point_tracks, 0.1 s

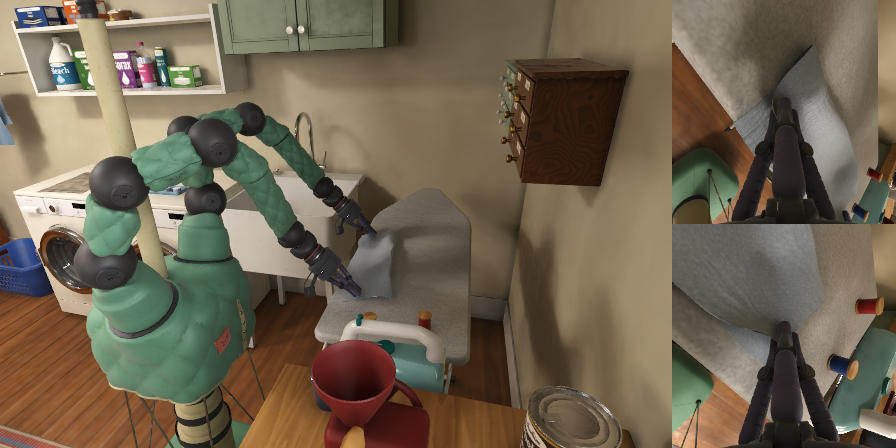R 56 188 1126, 73 66 18, 67 -62 -41, 6. L 133 34 1449, 73 66 18, 67 -62 -41, 6. Camera 1544, -5 -91 -42
0: (323.6, 262.6, 1.104)
1: (351.8, 292.6, 1.132)
2: (358.2, 287.5, 1.121)
10: (347.8, 210.3, 1.426)
11: (374.2, 230.4, 1.443)
12: (369.2, 234.7, 1.454)

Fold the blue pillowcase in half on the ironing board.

0: (323.0, 263.3, 1.106)
1: (351.6, 293.0, 1.132)
2: (356.6, 289.1, 1.124)
10: (344.2, 211.2, 1.429)
11: (370.0, 231.7, 1.447)
12: (366.1, 235.1, 1.455)
